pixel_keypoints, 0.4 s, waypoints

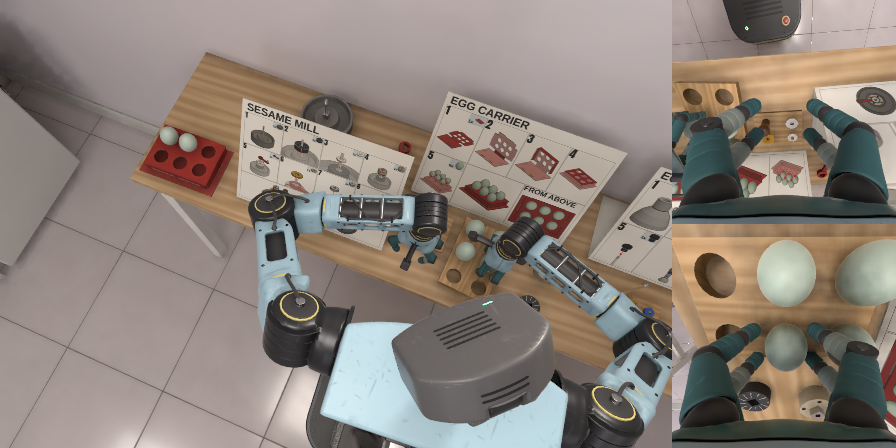R 392 99 1230, 0 32 95, 45 -84 29, 47, tips 18 -31 131, 19 32 131, -19 32 131, -19 -32 131. L 178 54 1133, 0 32 95, -89 -43 14, 46, tips 19 31 131, 19 -32 132, -19 -31 131, -19 31 131. Base. Camera 1235, 0 -33 -95

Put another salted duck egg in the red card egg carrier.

R668535500648569502656541499t500507500i500493500m500493500r500507500 L583509500563524500587541501t500500500i500500500m500500500r500500500 B500500500
